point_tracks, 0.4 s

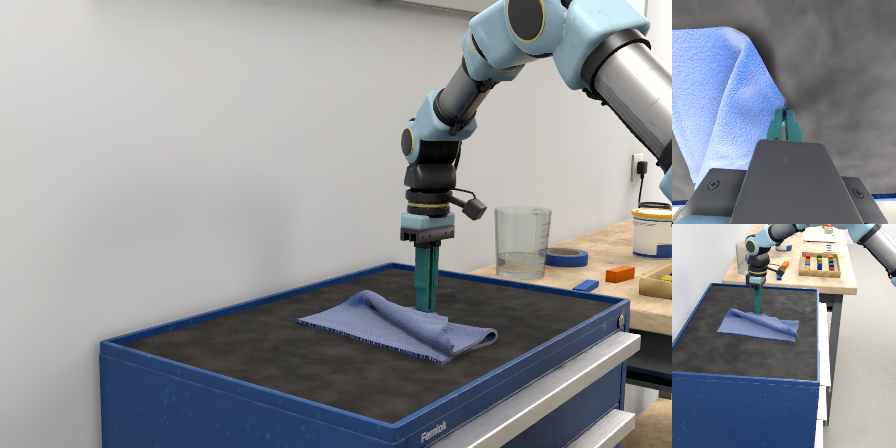R 136 120 1308, -1 99 15, 72 -10 68, 5. Camera 1297, 1 -99 -16
0: (427.0, 223.7, 1.289)
1: (419.3, 303.3, 1.299)
2: (430.0, 300.7, 1.316)

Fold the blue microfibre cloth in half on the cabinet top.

0: (424.2, 209.9, 1.285)
1: (415.6, 289.9, 1.295)
2: (427.9, 287.5, 1.312)
